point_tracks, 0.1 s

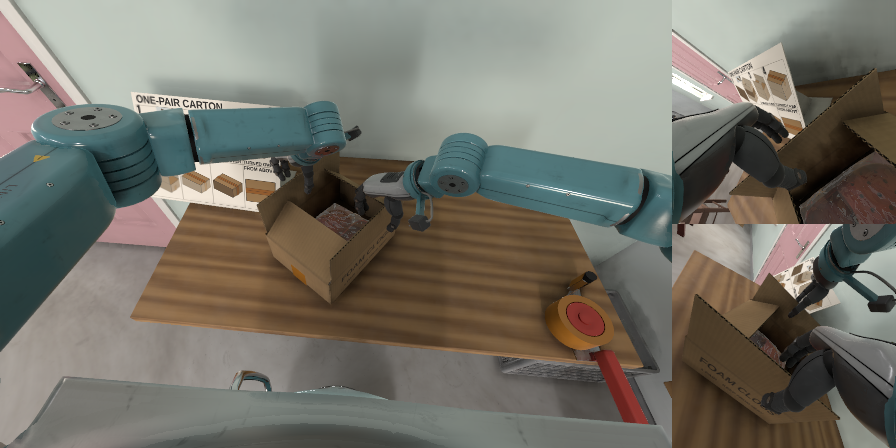R 86 -14 583, 0 59 81, -75 -53 39, 57, tips 15 11 124, 21 83 125, 4 83 125. L -93 -100 646, -1 59 81, 76 53 -38, 57, tips 15 -11 125, 21 -83 125, 4 -83 126. Base. Head 4 54. Camera 1462, 0 -59 -81
0: (383.6, 174.7, 0.486)
1: (390.7, 226.1, 0.568)
2: (361.3, 207.1, 0.598)
3: (0.015, 0.011, 0.124)
4: (0.021, 0.083, 0.125)
5: (0.004, 0.083, 0.125)
10: (288.8, 136.9, 0.549)
11: (307.2, 188.1, 0.631)
12: (284.0, 172.4, 0.660)
13: (0.015, -0.011, 0.125)
14: (0.021, -0.083, 0.125)
15: (0.004, -0.083, 0.126)
base: (0.000, 0.000, 0.000)
head: (0.070, 0.942)

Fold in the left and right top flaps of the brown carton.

0: (382.3, 182.7, 0.502)
1: (389.3, 231.5, 0.585)
2: (360.8, 212.7, 0.614)
10: (290.1, 145.7, 0.566)
11: (308.0, 194.4, 0.648)
12: (285.3, 178.7, 0.678)
head: (0.068, 0.943)
